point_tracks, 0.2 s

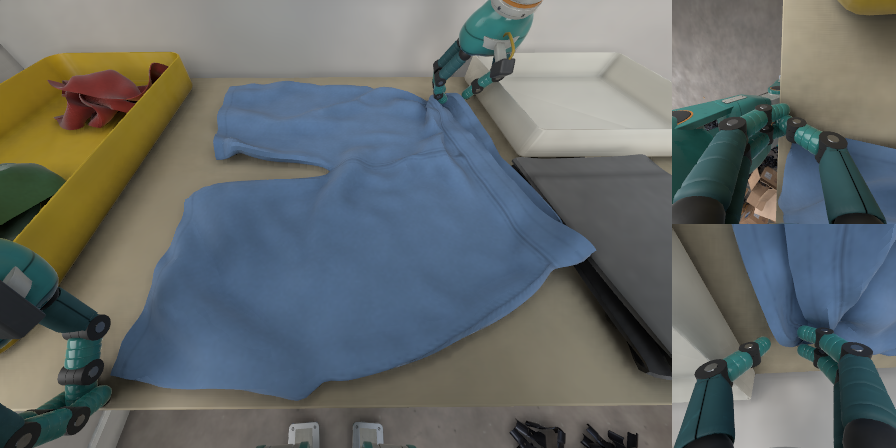R 226 -249 449, 0 24 97, -100 0 0, 29, tips 0 -24 145, 12 23 146, -12 23 147. L -203 136 190, 0 79 61, 0 -61 79, 0, tips 0 -1 143, 12 -2 144, -12 0 144. Base. Head 0 54. Camera 247, 0 -58 -81
0: (497.5, 23.7, 0.332)
1: (468.0, 90.6, 0.449)
2: (442.0, 90.6, 0.449)
3: (0.000, -0.024, 0.145)
4: (0.012, 0.023, 0.146)
5: (-0.012, 0.023, 0.147)
10: (-79.9, 305.6, 0.117)
11: (89.8, 379.4, 0.198)
12: (68.5, 409.0, 0.182)
13: (0.000, -0.001, 0.143)
14: (0.012, -0.002, 0.144)
15: (-0.012, 0.000, 0.144)
base: (0.000, 0.000, 0.000)
head: (-0.001, 0.948)

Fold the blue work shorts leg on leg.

0: (497.1, 23.7, 0.332)
1: (467.7, 90.6, 0.449)
2: (441.9, 90.6, 0.449)
3: (0.000, -0.023, 0.145)
4: (0.012, 0.023, 0.147)
5: (-0.012, 0.022, 0.147)
10: (-75.3, 306.9, 0.119)
11: (90.7, 379.7, 0.200)
12: (69.7, 409.0, 0.184)
13: (0.000, -0.019, 0.131)
14: (0.012, 0.013, 0.136)
15: (-0.012, 0.015, 0.136)
